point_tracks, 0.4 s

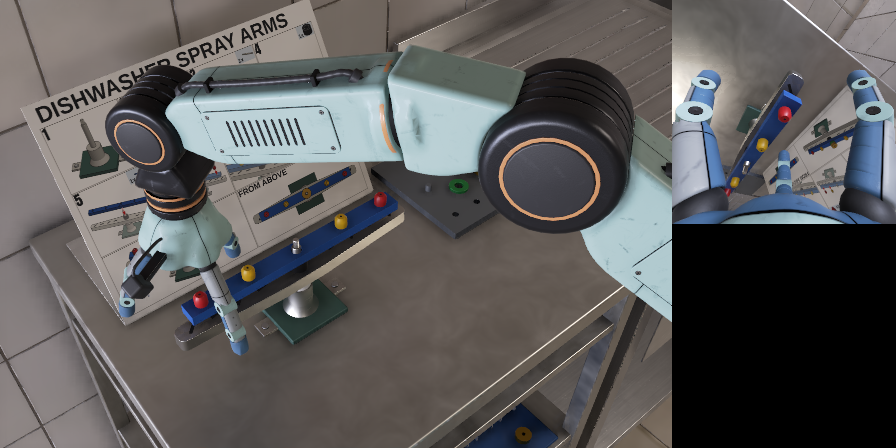R -155 83 853, 2 71 70, -62 -54 56, 142, tips 0 -82 147, 71 41 147, -71 41 147. Camera 775, -2 -72 -70
0: (181.9, 221.0, 0.769)
1: (237.9, 341.2, 0.808)
2: (163.5, 256.0, 0.899)
3: (0.000, -0.082, 0.147)
4: (0.071, 0.041, 0.147)
5: (-0.071, 0.041, 0.147)

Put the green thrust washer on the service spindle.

0: (198.6, 190.1, 0.763)
1: (249.6, 304.7, 0.809)
2: (180.9, 236.3, 0.885)
3: (0.000, -0.066, 0.146)
4: (0.056, 0.032, 0.147)
5: (-0.056, 0.032, 0.146)
